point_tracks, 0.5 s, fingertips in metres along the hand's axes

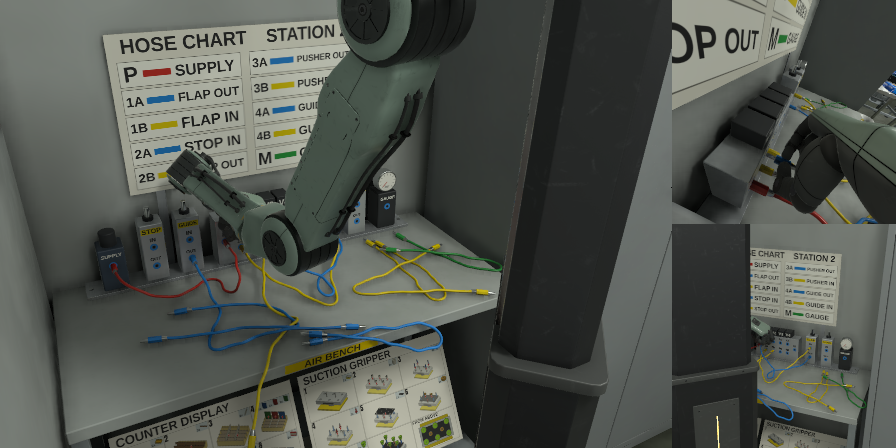R -210 34 1343, -13 74 66, 91 -19 38, 0, tips 22 44 129, 24 68 131, 8 54 75, -14 51 67. Base. Camera 733, 0 -89 -46
0: (245.2, 197.8, 1.264)
1: (239.8, 238.4, 1.340)
2: (248.1, 236.7, 1.347)
3 thumb: (0.022, 0.044, 0.129)
4 index: (0.024, 0.068, 0.131)
5 middle: (0.008, 0.054, 0.075)
6 ring: (-0.014, 0.051, 0.067)
base: (0.000, 0.000, 0.000)

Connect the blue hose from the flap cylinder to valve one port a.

0: (241.4, 193.9, 1.276)
1: (236.2, 234.4, 1.352)
2: (244.5, 232.7, 1.360)
3 thumb: (0.026, 0.063, 0.119)
4 index: (0.028, 0.051, 0.120)
